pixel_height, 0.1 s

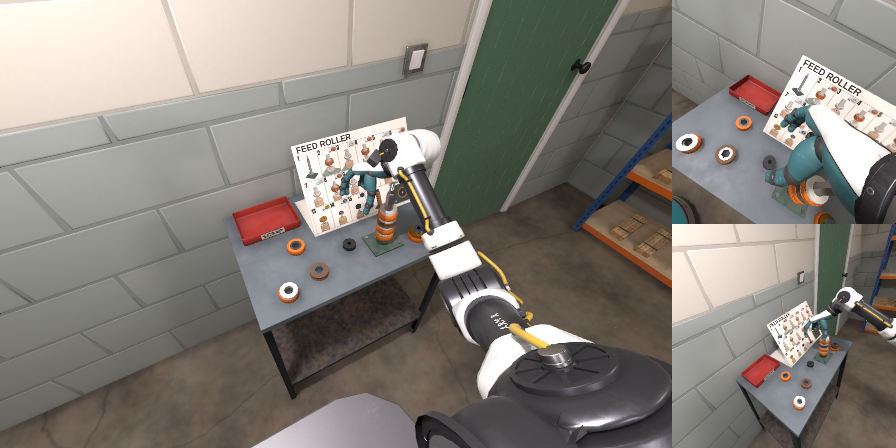R 51 521 575, -25 95 -18, -58 1 81, 74, tips 14 2 125, 24 91 125, 6 92 125, -10 40 66, -22 39 60. Base. Head -26 46. Camera 753, 0 73 68, 100 0 0

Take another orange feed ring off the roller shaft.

R372188250498511504501t500500500i500500500m500500500r500500500l500500500 B500500500
